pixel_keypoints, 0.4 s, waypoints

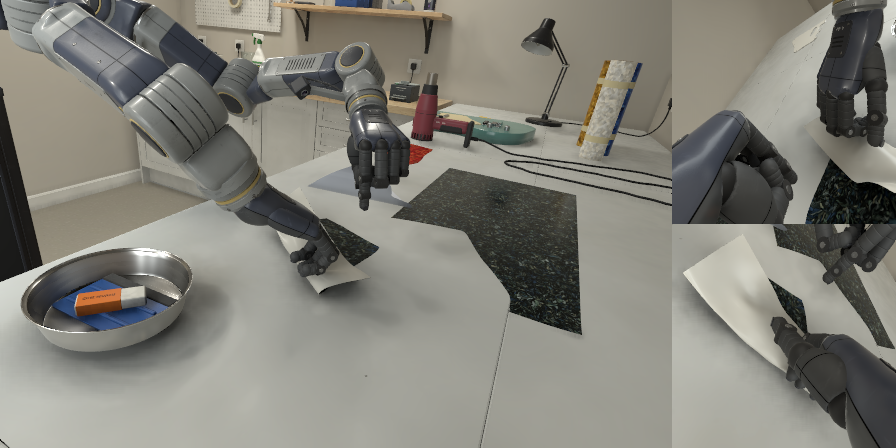R -71 66 518, -9 90 42, 86 -14 49, 0, tips 64 96 80, 22 70 99, 5 73 107, -12 67 100, -30 60 86. L 42 -33 579, -3 99 12, -20 -13 97, 0, tips 21 -44 80, 17 -48 124, 6 -43 75, -10 -40 66, -22 -39 60. Camera 282, 9 -91 -41

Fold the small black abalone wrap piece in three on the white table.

R446470512436600511449595511t500500500i500500500m499500500r500500500l500501500 L530337501t501501501i500500500m500500500r500500500l500500500
